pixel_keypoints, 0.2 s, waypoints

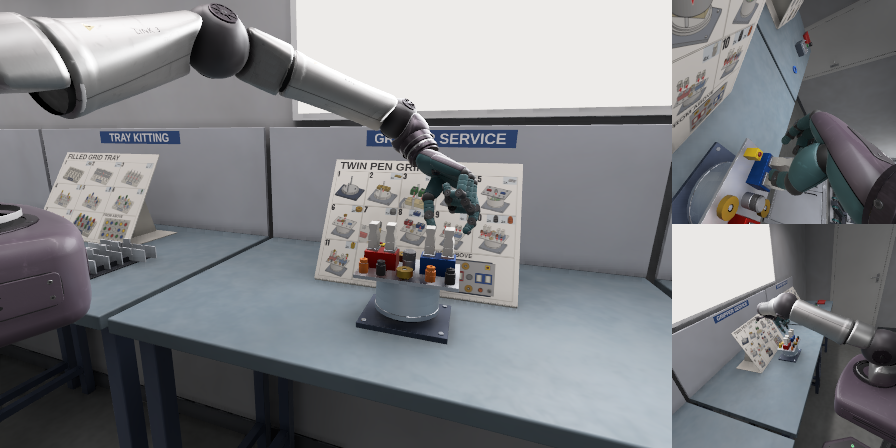R 198 3 618, -16 96 -24, 93 6 -37, 27, tips 15 18 124, 15 76 125, 6 44 74, -10 41 66, -21 39 60. Base. Camera 311, 1 -97 -23

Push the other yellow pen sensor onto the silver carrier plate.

R620350447598446447631447442t500498500i500501500m500500500r500500500l499500500 B500500500
